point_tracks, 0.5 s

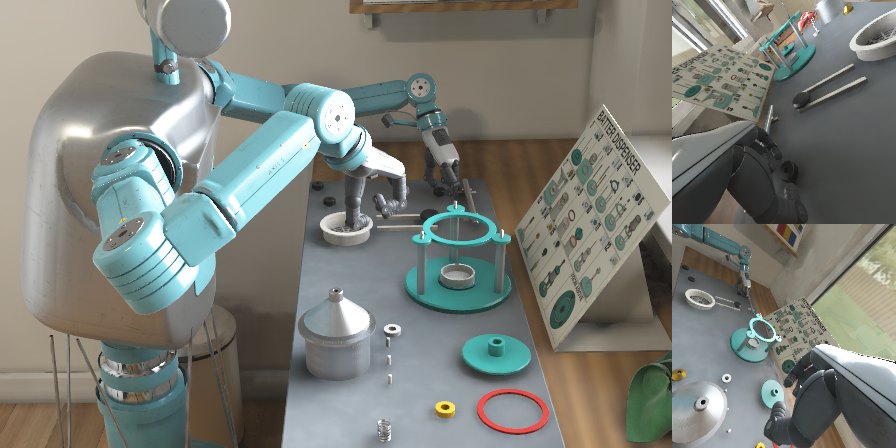R 57 1 1321, 3 89 45, 78 -30 55, 13, tips 17 27 106, 17 67 108, 6 43 74. L 225 -67 2021, 3 90 44, -47 -38 80, 24, tips 17 -19 106, 17 -74 107, 6 -43 74. Base. Camera 865, -3 -89 -45
0: (374.7, 143.8, 1.268)
1: (366.5, 227.3, 1.312)
2: (384.6, 220.1, 1.331)
3: (0.017, 0.027, 0.106)
4: (0.017, 0.067, 0.108)
5: (0.006, 0.043, 0.074)
10: (441.1, 139.3, 1.967)
11: (434.2, 188.0, 2.038)
12: (445.8, 195.3, 2.003)
13: (0.017, -0.019, 0.106)
14: (0.017, -0.074, 0.107)
15: (0.006, -0.043, 0.074)
base: (0.000, 0.000, 0.000)

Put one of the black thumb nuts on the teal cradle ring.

0: (374.7, 143.8, 1.268)
1: (366.5, 227.3, 1.312)
2: (384.6, 220.1, 1.330)
5: (0.006, 0.044, 0.074)
10: (441.0, 143.3, 1.971)
11: (435.2, 192.5, 2.039)
12: (444.6, 198.5, 2.011)
13: (0.018, -0.027, 0.106)
14: (0.018, -0.066, 0.107)
15: (0.006, -0.043, 0.073)
